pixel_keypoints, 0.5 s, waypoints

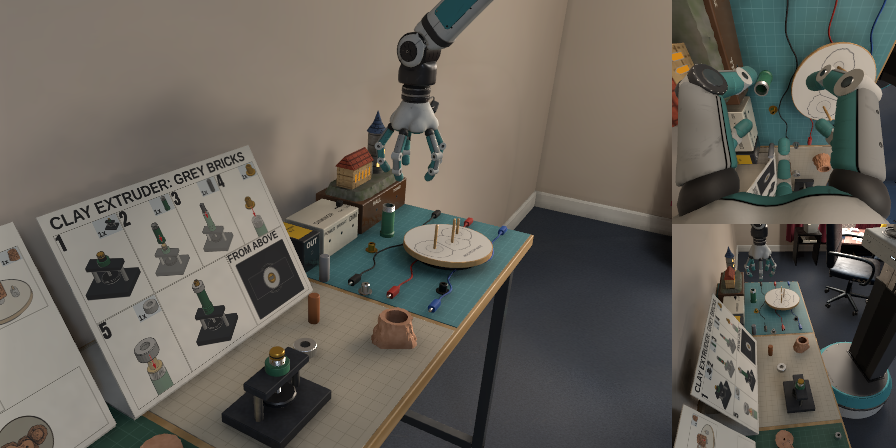R 163 -122 1292, -2 91 41, 6 41 -91, 94, tips 0 -60 146, 50 -16 146, 31 42 146, -31 42 146, -50 -16 146. Camera 584, 2 -91 -41

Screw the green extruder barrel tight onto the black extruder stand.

R559346517549412518562439516t500502500i504498501m503505501r497505501l496498501
